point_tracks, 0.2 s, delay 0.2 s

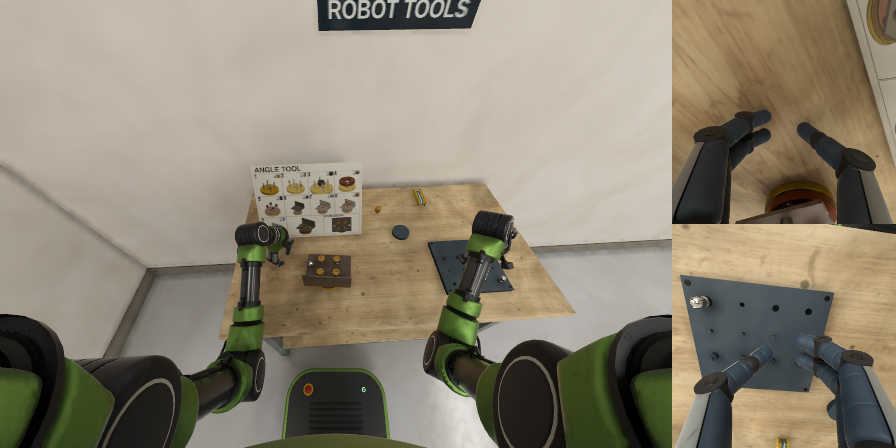R 466 131 760, -1 62 78, -97 20 -17, 25, tips 0 -21 145, 12 21 147, -12 21 147. L -202 125 861, 0 62 78, 54 -66 52, 28, tips 0 23 146, 12 -22 147, -12 -22 146. Base. Head 0 52. Camera 786, 0 -62 -79
0: (492.1, 242.0, 0.666)
1: (478.1, 260.1, 0.764)
2: (466.6, 263.1, 0.756)
3: (0.000, -0.021, 0.145)
4: (0.012, 0.021, 0.147)
5: (-0.012, 0.021, 0.147)
10: (276.0, 237.6, 0.767)
11: (286.5, 250.9, 0.874)
12: (278.3, 260.1, 0.848)
13: (0.000, 0.023, 0.146)
14: (0.012, -0.022, 0.147)
15: (-0.012, -0.022, 0.146)
base: (0.000, 0.000, 0.000)
head: (0.001, 0.901)

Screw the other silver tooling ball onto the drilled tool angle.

0: (525.6, 249.8, 0.668)
1: (508.1, 267.4, 0.765)
2: (496.1, 269.5, 0.760)
10: (276.0, 237.6, 0.767)
11: (286.5, 250.9, 0.874)
12: (278.4, 260.1, 0.849)
14: (0.012, -0.023, 0.147)
head: (-0.001, 0.901)
